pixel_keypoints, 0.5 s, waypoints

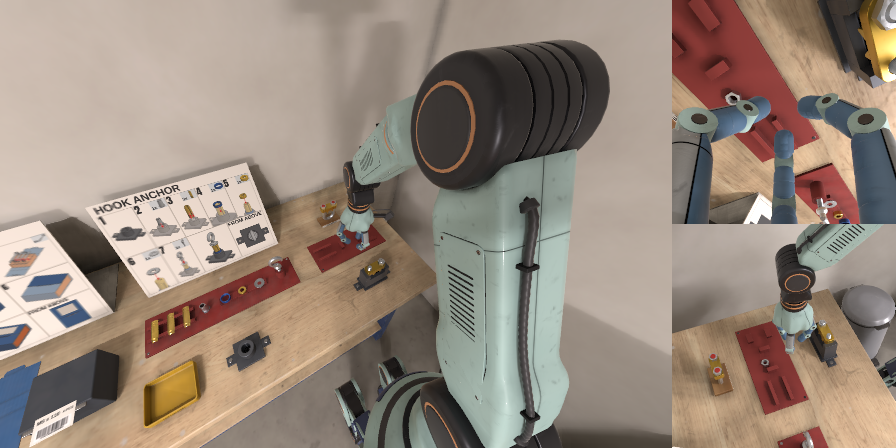R 61 52 716, 0 67 75, -51 64 -57, 27, tips 0 -22 147, 19 10 146, -18 11 146. Base. Camera 675, 0 -66 -75

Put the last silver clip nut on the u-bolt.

R511477626515506607503518616t500500500i500500500m500500500 B500500500
